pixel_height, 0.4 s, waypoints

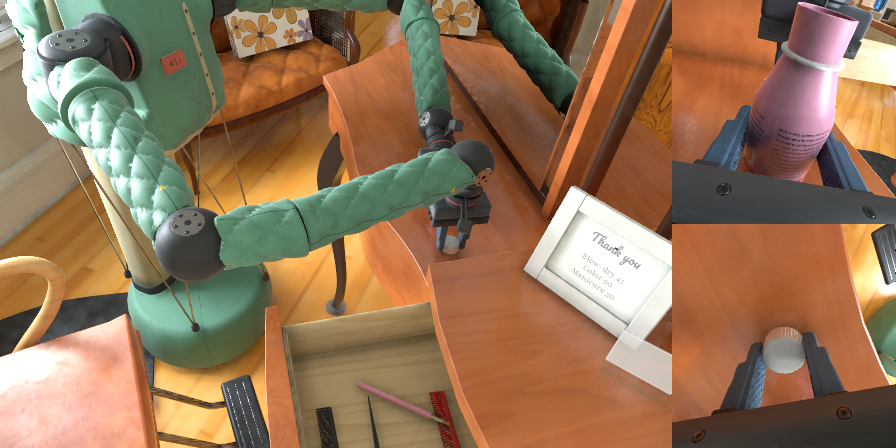R 244 814 757, 0 100 0, -99 0 -11, 34. L 252 783 868, 3 21 -98, -100 0 -3, 55. Camera 841, 0 71 71, 100 -1 0

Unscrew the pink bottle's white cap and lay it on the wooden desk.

R449246015500503500522 L448195058500500500490
